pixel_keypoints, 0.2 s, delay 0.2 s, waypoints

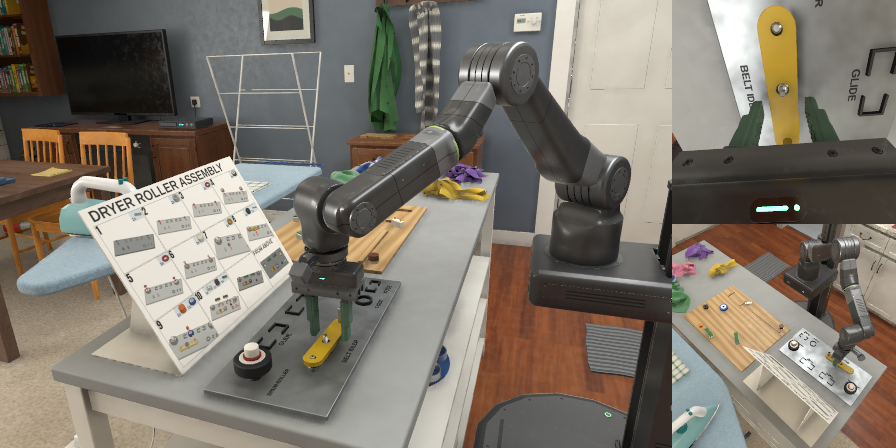R -10 178 850, 4 94 33, -94 -8 34, 45. Base. Camera 484, -4 -94 -33

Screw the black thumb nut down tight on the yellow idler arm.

R489486518512588517474581518 B500500500
